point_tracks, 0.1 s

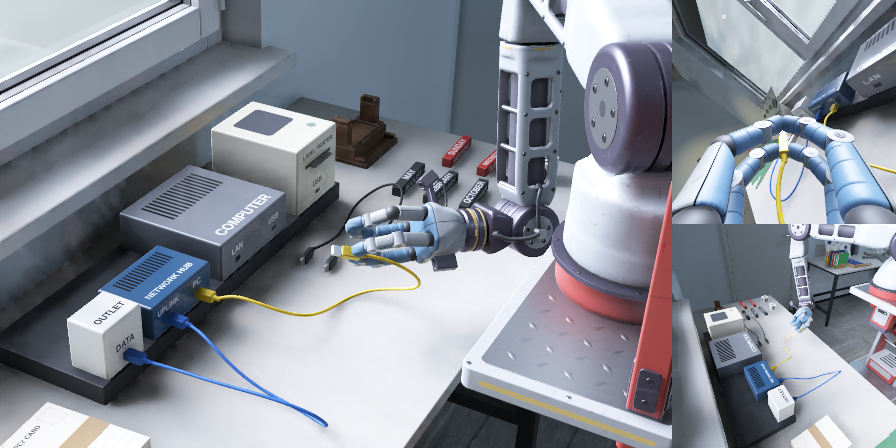R 26 21 1476, -94 7 -33, -29 34 89, 0, tips 18 -6 142, 18 4 141, -18 10 144, -18 -11 144. Base. Camera 1661, 2 -86 -51
0: (437.7, 231.5, 1.516)
1: (357.3, 236.1, 1.467)
2: (352.6, 241.0, 1.485)
3: (0.018, -0.006, 0.142)
4: (0.018, 0.004, 0.141)
5: (-0.018, 0.010, 0.144)
6: (-0.018, -0.011, 0.144)
base: (0.000, 0.000, 0.000)

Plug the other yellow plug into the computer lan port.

0: (433.5, 235.5, 1.520)
1: (350.4, 235.4, 1.479)
2: (346.8, 241.6, 1.497)
3: (0.018, 0.018, 0.126)
4: (0.018, -0.028, 0.117)
5: (-0.018, -0.030, 0.113)
6: (-0.018, 0.030, 0.113)
